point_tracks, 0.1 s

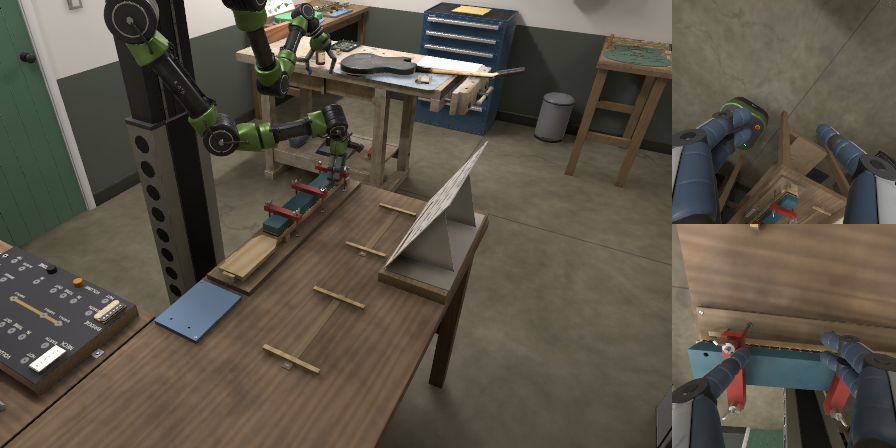R 8 -171 1657, -3 82 57, -29 53 -80, 77, tips 0 -46 146, 12 48 147, -12 48 146. L -67 -660 2066, -2 82 57, 100 1 3, 71, tips 0 45 145, 12 -43 146, -12 -44 146. Base. Camera 1787, 2 -82 -57
0: (338.5, 141.1, 1.589)
1: (341.1, 167.0, 1.696)
2: (333.1, 179.7, 1.619)
3: (0.000, -0.046, 0.146)
4: (0.012, 0.048, 0.147)
5: (-0.012, 0.048, 0.146)
10: (319.5, 40.3, 1.997)
11: (330.1, 69.5, 2.067)
12: (308.8, 69.2, 2.065)
13: (0.000, 0.045, 0.145)
14: (0.012, -0.043, 0.146)
15: (-0.012, -0.044, 0.146)
base: (0.000, 0.000, 0.000)

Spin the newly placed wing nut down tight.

0: (337.9, 140.2, 1.597)
1: (340.6, 165.7, 1.705)
2: (332.4, 178.9, 1.625)
3: (0.000, -0.051, 0.146)
4: (0.012, 0.047, 0.146)
10: (319.4, 40.3, 1.998)
11: (330.0, 69.5, 2.068)
12: (308.7, 69.2, 2.065)
13: (0.000, 0.046, 0.145)
15: (-0.012, -0.043, 0.146)
